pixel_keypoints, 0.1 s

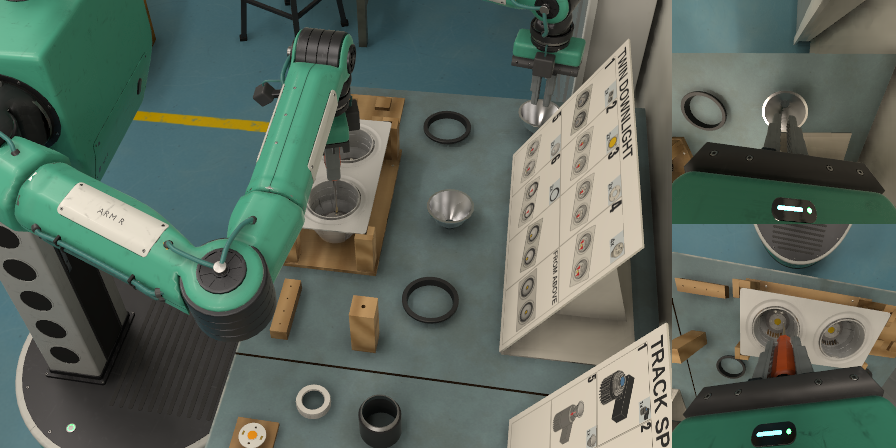R -6 -92 1330, 5 67 74, -14 -73 67, 25. L 361 -223 1503, 6 67 74, 93 23 -28, 9. Base. Camera 1868, -6 -67 -74

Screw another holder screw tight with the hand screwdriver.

R491326501495420508495407496 L711227500713313500693308501 B500500500
